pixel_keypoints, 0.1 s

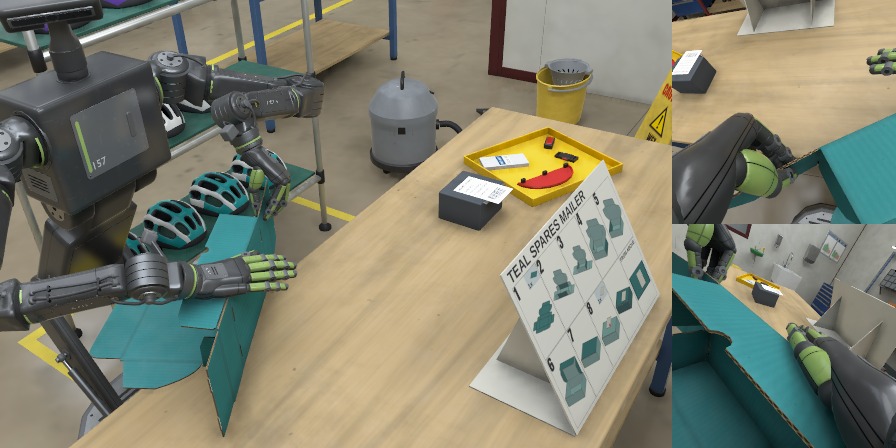R -172 133 1286, 25 56 79, 86 -50 8, 28, tips 50 105 75, 27 143 97, 4 153 102, -18 147 95, -40 123 85. L -149 -23 1444, -20 94 29, -98 -20 -1, 0, tips 16 -36 124, 22 -51 126, 4 -52 125, -13 -51 123, -28 -49 109. Base. Camera 1768, -7 -83 -55

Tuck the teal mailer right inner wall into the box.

R383557502395617502420595502t503499500i500500500m500501500r500500500l500499500 L442399499427480500436483500t501488496i499505498m500502499r501503499l500500500 B500500500
